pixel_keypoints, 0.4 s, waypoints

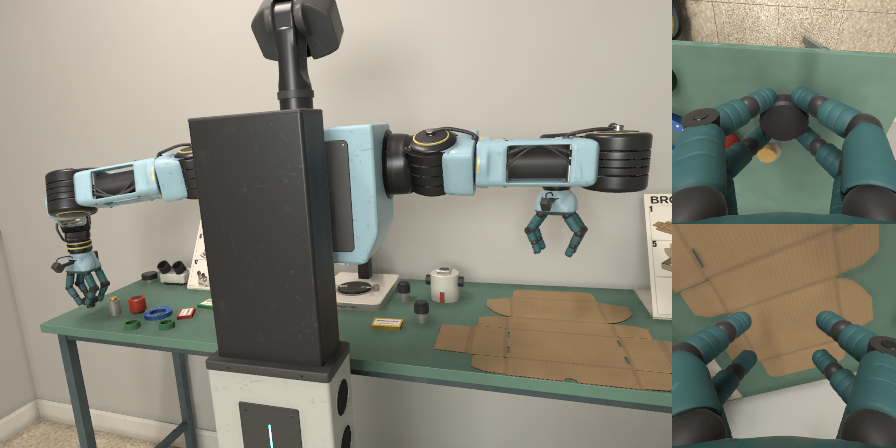R 494 53 1066, 7 98 20, -78 -7 62, 50, tips 19 -33 131, 19 33 131, -19 33 131, -19 -32 131. L -675 204 1295, 7 98 20, -95 0 31, 10, tips 20 13 129, 19 -13 129, -19 -18 131, -19 18 131. Base. Camera 1262, -7 -98 -20

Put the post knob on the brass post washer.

R718455500731536502701531498t500500500i500500500m500500500r500499500 L249533497253597496259597498t499495498i500509496m500517493r501482493 B500500500
